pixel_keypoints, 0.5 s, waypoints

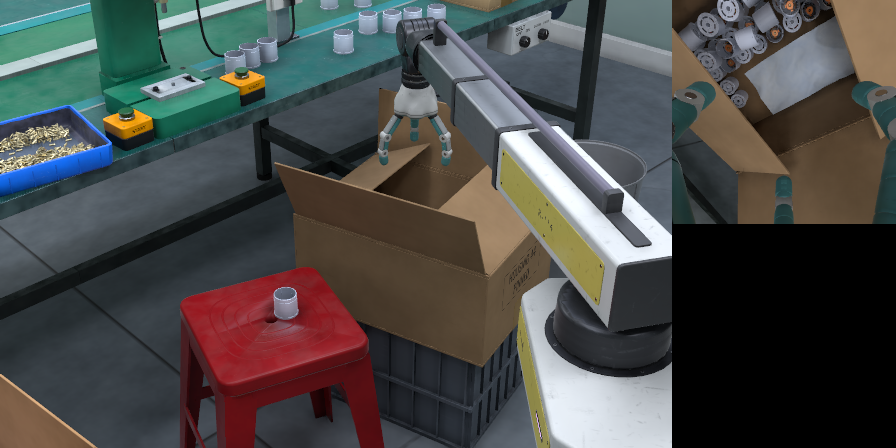R 162 -150 1944, 2 85 52, -6 52 -85, 125, tips 0 -71 146, 61 35 147, -61 35 147. Camera 1513, -2 -86 -51

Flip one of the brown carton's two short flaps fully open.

R577356518t500499501i500500500m500500500
